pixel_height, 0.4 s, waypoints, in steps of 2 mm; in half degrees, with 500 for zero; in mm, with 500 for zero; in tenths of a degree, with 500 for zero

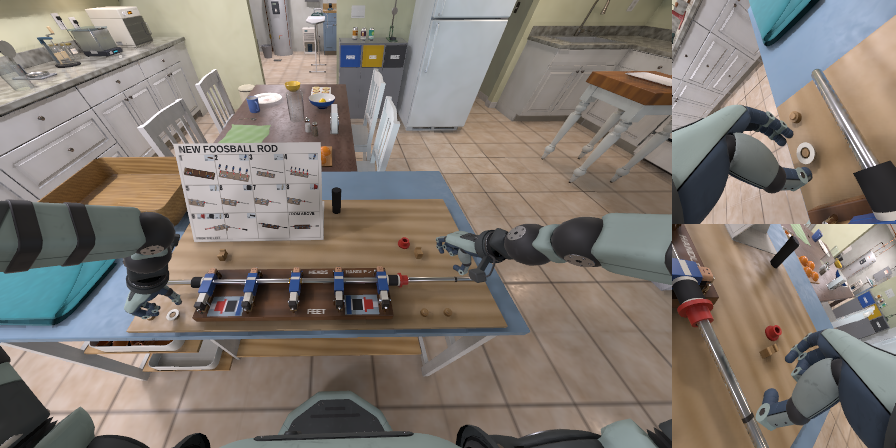R 282 479 315, 1 100 -1, -37 1 93, 24, tips 14 14 91, 14 65 92, 5 36 62, -8 34 55. L -406 525 219, 17 99 2, 93 -16 33, 39, tips 13 -14 105, 20 -65 106, 5 -65 105, -9 -34 55. Base. Camera 1411, 0 74 68, 100 0 0

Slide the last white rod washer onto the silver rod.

R447260467500500500499t500500500m500500500r500500500 L163308440498507520499t499499500i500501500m500500500r500500500 B500500500
